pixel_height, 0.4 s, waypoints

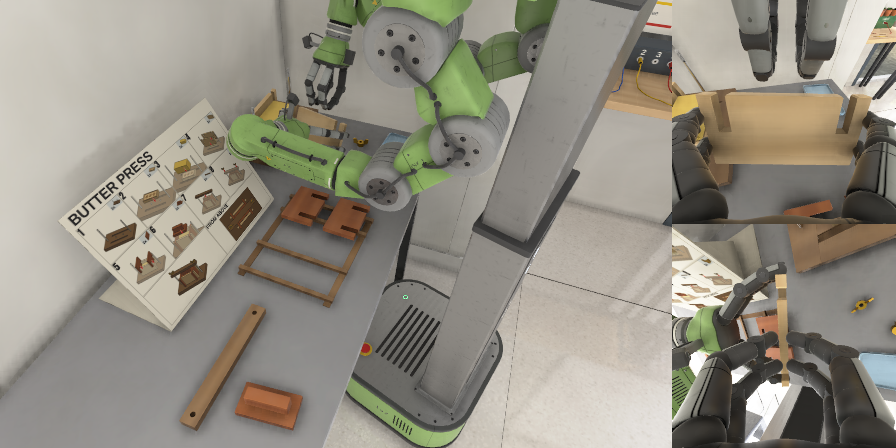R -33 599 949, -25 89 -38, 51 45 73, 8, tips 18 -13 144, 18 10 143, -18 10 143, -18 -9 143. L -50 661 926, 50 45 74, 83 1 -56, 126, tips 18 86 138, 18 -88 137, -18 -88 137, -18 87 138. Base. Camera 819, 0 74 68, 100 0 0

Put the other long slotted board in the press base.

R318112198501499500518t500492502i500510503m500511503r500489504 L314129158t500485506i500522509m500526510r500476510
